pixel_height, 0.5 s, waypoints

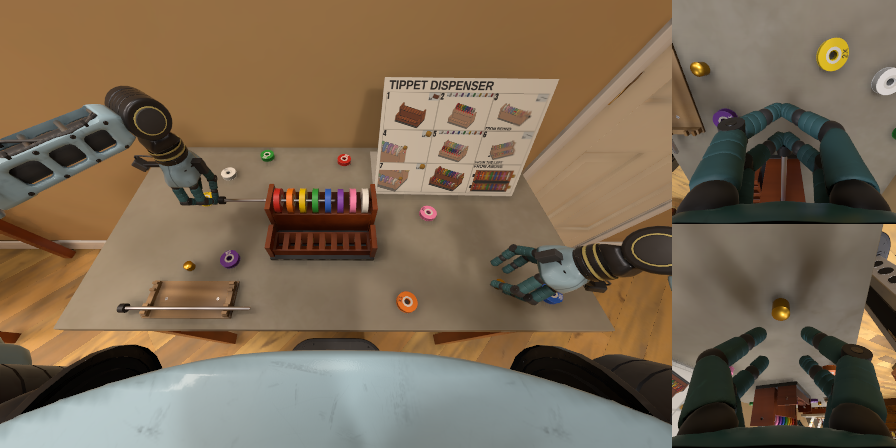R 372 484 164, -39 91 15, -35 0 -94, 35, tips 19 -26 131, 19 25 131, -19 26 131, -19 -26 131. L -318 435 344, 0 100 0, 1 0 100, 0, tips 19 2 130, 19 -7 131, -19 -5 130, -19 5 130. Base. Head 0 58. Camera 540, 0 85 53, 100 0 0

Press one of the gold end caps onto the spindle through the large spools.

R503275056500500500501t500500500i500500500m500500500r500500500 L212198104t500476483i500538469m500537469r500463469 B500500500
